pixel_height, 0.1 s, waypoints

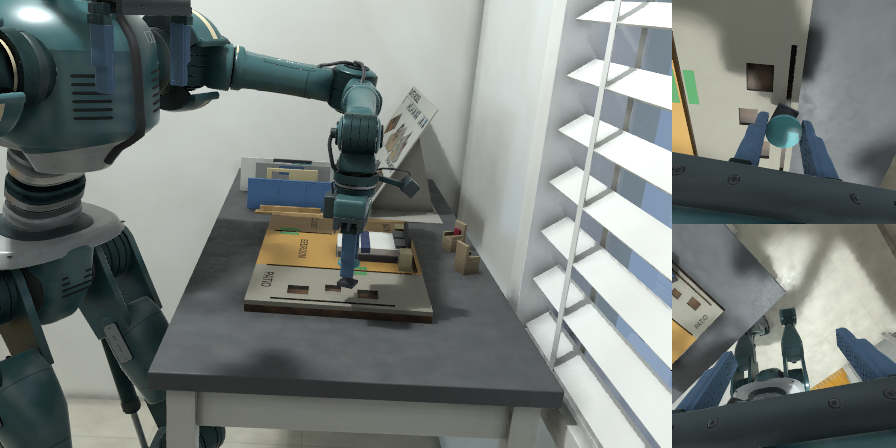R -218 108 843, 0 100 0, -48 0 -88, 110. L 49 403 1050, 0 100 0, -15 0 -99, 35. Base. Camera 487, 2 31 95, 100 -7 0

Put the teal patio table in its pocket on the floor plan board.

R143079378 L338253084500472500490 B500500500
